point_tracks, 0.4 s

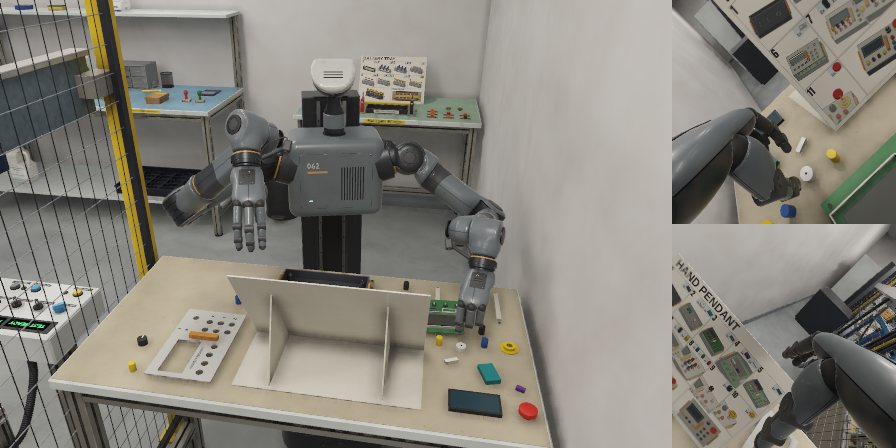R -168 14 1140, 0 89 45, 8 45 -89, 96, tips 17 -13 122, 29 106 124, 6 107 125, -18 107 121. L 306 238 1264, 0 89 46, 35 -43 83, 20, tips 17 -20 123, 26 -70 124, 6 -44 74, -13 -40 65. Camera 863, 0 -89 -45
0: (252.6, 177.5, 1.085)
1: (257.9, 217.6, 1.192)
2: (255.3, 242.8, 1.089)
3: (0.017, -0.013, 0.122)
4: (0.029, 0.106, 0.124)
5: (0.006, 0.107, 0.125)
6: (-0.018, 0.107, 0.121)
10: (469.9, 280.9, 1.209)
11: (465.3, 318.5, 1.281)
12: (462.7, 328.5, 1.248)
13: (0.017, -0.020, 0.123)
14: (0.026, -0.070, 0.124)
15: (0.006, -0.044, 0.074)
16: (-0.013, -0.040, 0.065)

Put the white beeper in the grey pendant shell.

0: (252.5, 177.3, 1.086)
1: (257.8, 217.5, 1.192)
2: (255.2, 242.7, 1.089)
10: (468.7, 298.0, 1.228)
11: (464.4, 333.7, 1.301)
12: (461.7, 344.8, 1.265)
13: (0.016, -0.018, 0.124)
14: (0.026, -0.073, 0.125)
15: (0.006, -0.044, 0.075)
16: (-0.013, -0.040, 0.067)
